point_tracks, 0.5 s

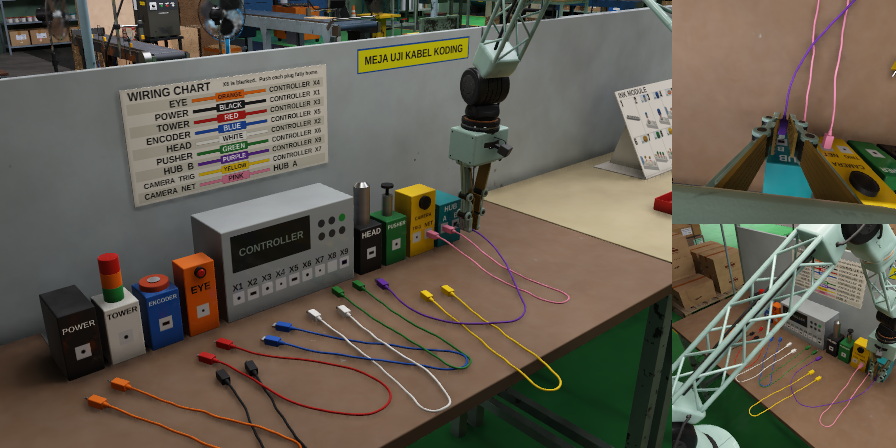R 334 -8 1670, -2 91 41, -80 24 -56, 15. Base. Camera 1540, -2 -93 -37
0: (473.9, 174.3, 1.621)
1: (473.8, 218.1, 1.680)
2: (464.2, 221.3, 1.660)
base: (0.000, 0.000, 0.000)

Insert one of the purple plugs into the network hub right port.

0: (469.8, 173.4, 1.631)
1: (467.8, 217.6, 1.685)
2: (462.3, 219.5, 1.674)
